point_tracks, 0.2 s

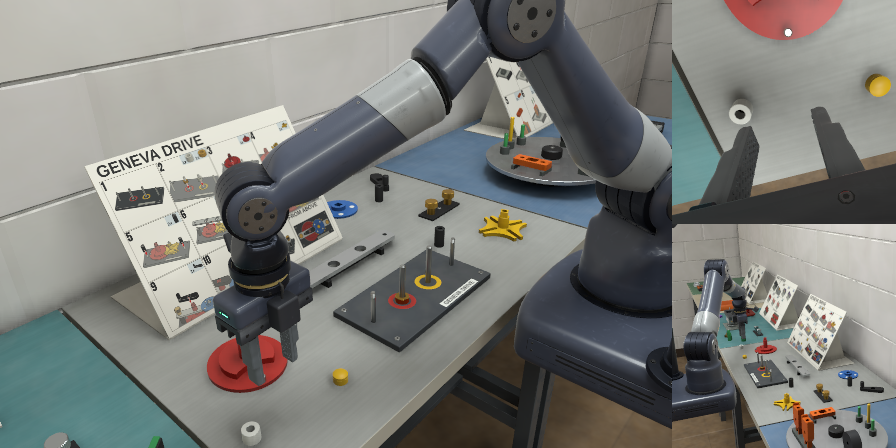R -79 173 684, 5 88 47, 69 -37 62, 44. Base. Camera 1406, -4 -89 -46
0: (261.2, 281.2, 0.628)
1: (252.0, 374.8, 0.664)
2: (291.0, 347.7, 0.704)
base: (0.000, 0.000, 0.000)

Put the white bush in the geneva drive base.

0: (238.6, 314.6, 0.612)
1: (229.8, 408.8, 0.648)
2: (271.1, 379.3, 0.688)
